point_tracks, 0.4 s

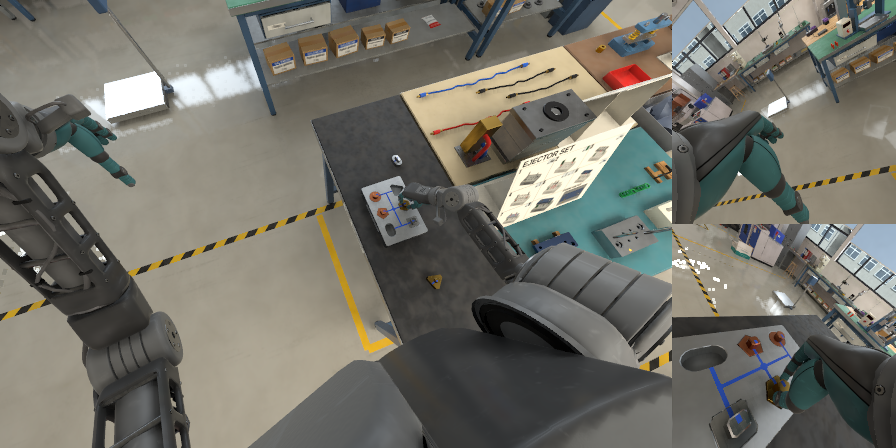R 265 -75 846, -1 28 96, -77 -62 17, 7, tips 15 33 124, 16 65 125, 7 45 63, -10 43 56. L -408 -123 416, 0 31 95, 59 77 -25, 96, tips 15 12 123, 21 -106 124, 4 -106 125, -13 -107 122. Base. Camera 835, 0 -31 -95
0: (416.6, 189.8, 0.731)
1: (408.1, 205.3, 0.844)
2: (402.3, 201.0, 0.848)
3: (0.015, 0.033, 0.124)
4: (0.016, 0.065, 0.125)
5: (0.007, 0.045, 0.063)
6: (-0.010, 0.043, 0.056)
10: (32.9, 103.8, 0.302)
11: (126.6, 179.1, 0.401)
12: (105.3, 135.7, 0.431)
13: (0.015, 0.012, 0.123)
14: (0.021, -0.106, 0.124)
15: (0.004, -0.106, 0.125)
16: (-0.013, -0.107, 0.122)
base: (0.000, 0.000, 0.000)

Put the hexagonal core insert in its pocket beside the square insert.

0: (416.1, 190.4, 0.735)
1: (406.9, 205.2, 0.848)
2: (402.6, 202.0, 0.852)
3: (0.017, 0.042, 0.122)
4: (0.017, 0.055, 0.123)
10: (32.9, 103.6, 0.302)
11: (126.6, 178.9, 0.402)
12: (105.3, 135.6, 0.431)
